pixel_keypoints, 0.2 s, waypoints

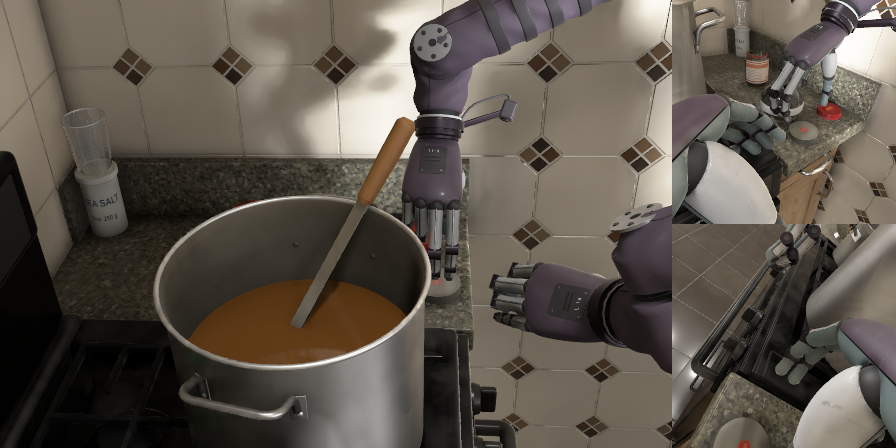R 148 32 1114, 5 82 57, -17 57 -81, 85, tips 15 -8 140, 24 92 141, 6 92 141, -9 32 70, -22 32 63. L 269 91 937, 29 25 93, 89 29 -35, 114, tips 15 24 137, 21 -109 141, 4 -109 140, -13 -110 136, -28 -111 118. Camera 1668, -5 -82 -57

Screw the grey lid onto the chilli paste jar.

R606426509599503510609574506t500500500i500500500m500500500r500500500l500500500 L730589500791646500676590500
